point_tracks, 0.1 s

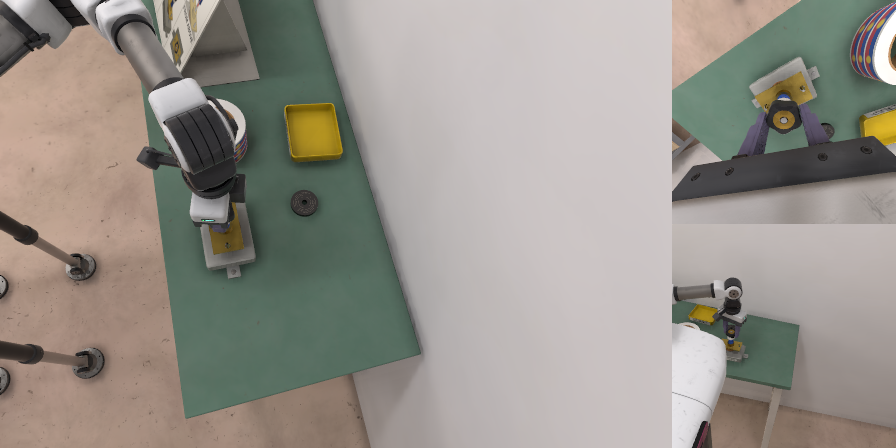R -190 -21 703, -14 35 93, 1 -94 35, 43. Camera 805, 15 -35 -92
0: (210.6, 178.0, 0.592)
1: (217.7, 228.6, 0.692)
2: (221.8, 193.0, 0.715)

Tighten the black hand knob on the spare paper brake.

0: (209.8, 178.4, 0.592)
1: (216.7, 232.1, 0.690)
2: (221.3, 190.8, 0.716)
